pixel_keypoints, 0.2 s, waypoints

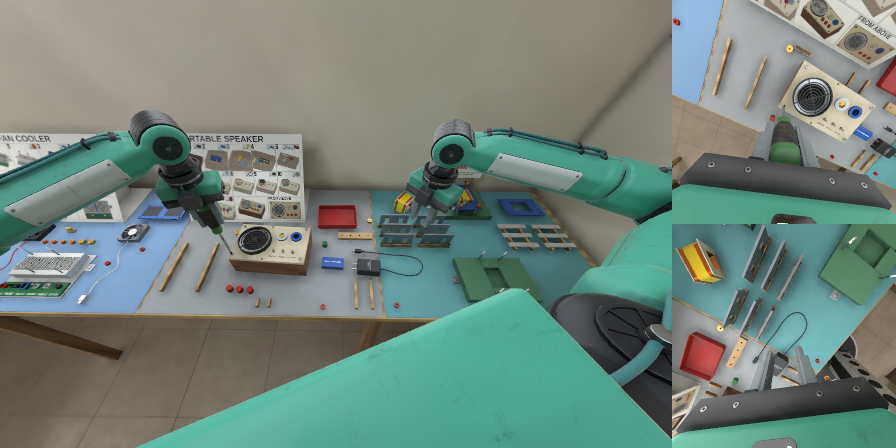R 222 -15 585, 0 66 75, 64 58 -51, 30. L -297 -10 534, -2 64 77, 97 -18 18, 29. Base. Head -20 49. Camera 619, 0 -66 -75

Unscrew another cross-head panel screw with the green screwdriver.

R599435500 L351434505379491504372497503 B500500500 E500500
